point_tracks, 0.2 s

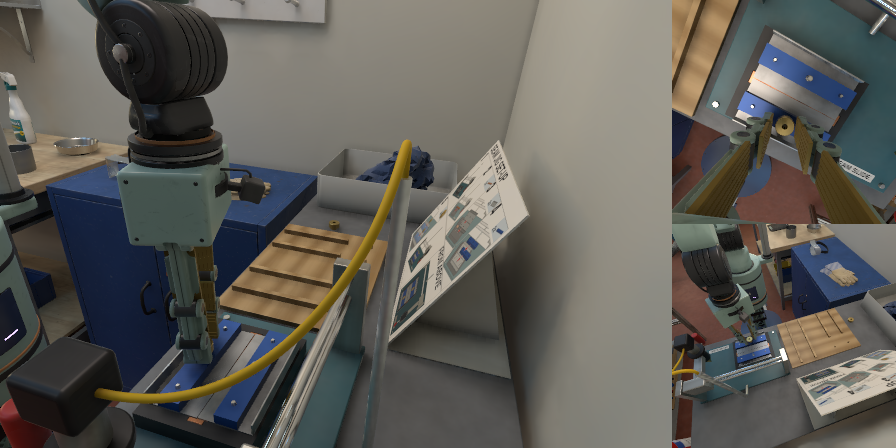R -176 144 509, -5 90 43, 6 44 -90, 34. Camera 439, 5 -90 -44
0: (190.4, 254.1, 0.457)
1: (205.1, 319.7, 0.534)
2: (194.9, 348.3, 0.485)

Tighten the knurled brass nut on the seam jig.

0: (189.5, 253.6, 0.457)
1: (197.3, 320.2, 0.531)
2: (202.2, 347.0, 0.487)
